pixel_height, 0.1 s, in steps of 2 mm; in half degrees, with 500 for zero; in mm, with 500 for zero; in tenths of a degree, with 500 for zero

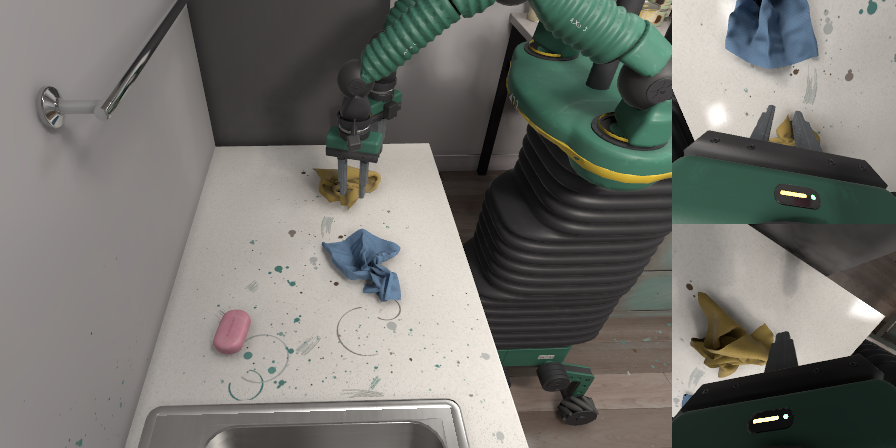R 106 663 1041, -1 100 -1, 72 1 69, 0. L 37 645 834, 0 100 0, -96 0 27, 32. Base. Camera 1642, 0 67 74, 100 0 0

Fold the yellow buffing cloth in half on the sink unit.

R380143491501519499500 L350189491500490501500 B500500500
